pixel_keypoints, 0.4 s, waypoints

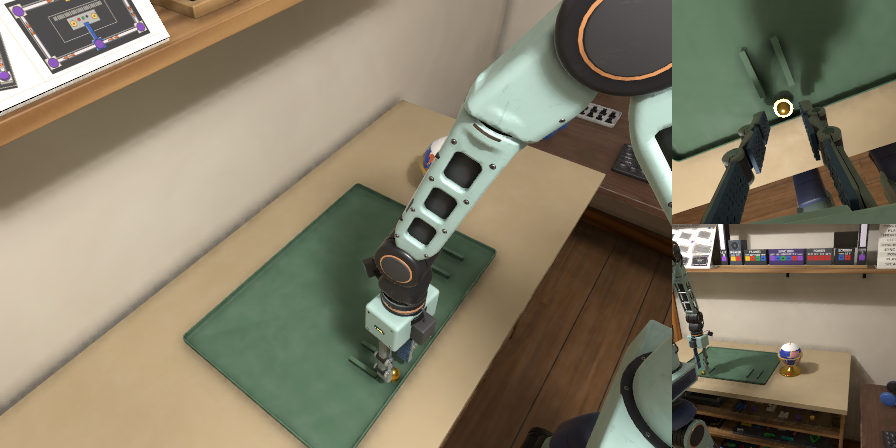R 100 230 788, 3 70 72, 72 -51 47, 38. Base. Camera 791, -3 -70 -72

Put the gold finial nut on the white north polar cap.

R561661533544732530567699529 B500500500
